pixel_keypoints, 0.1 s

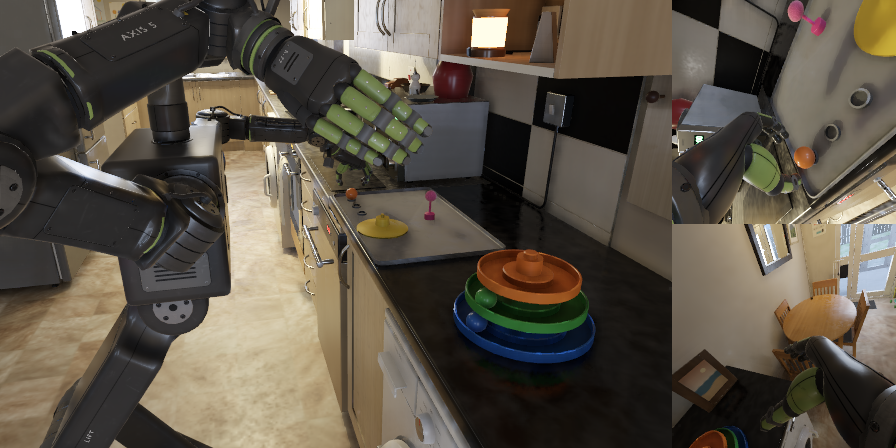R 61 -108 526, 77 47 43, 28 35 -89, 96, tips 15 -12 123, 21 106 124, 4 106 125, -13 107 122, -28 104 102. L 51 -134 1570, -2 64 77, -99 8 -9, 58, tips 15 -10 124, 24 -83 125, 6 -83 125, -10 -40 66, -21 -39 60. Base. Camera 528, -1 -93 -37

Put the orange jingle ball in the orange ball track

R466243500 L517395502504439503525436502t500500500i500499500r500500499l500500500 B500500500
